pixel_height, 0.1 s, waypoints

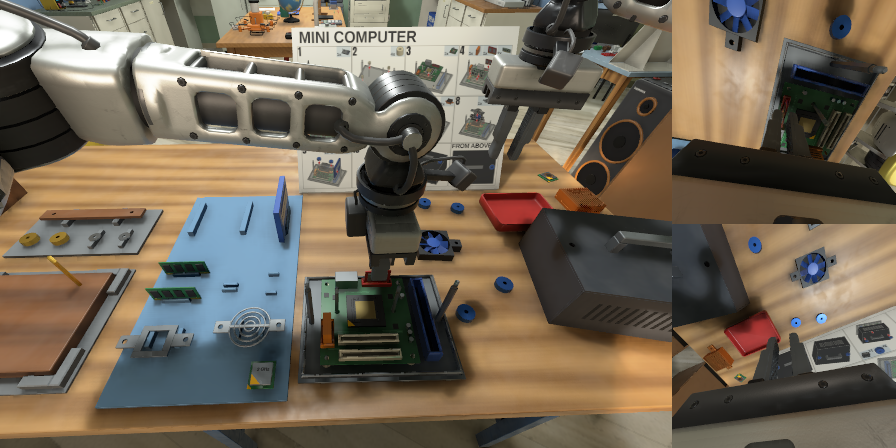R 256 222 386, 0 100 0, -98 0 17, 17. L 58 315 236, 1 100 -1, 4 -1 -100, 9. Base. Head -6 45. Camera 370, 0 70 71, 100 0 0

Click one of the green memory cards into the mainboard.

R504149148500500500500 L355245095500500500507 E499500
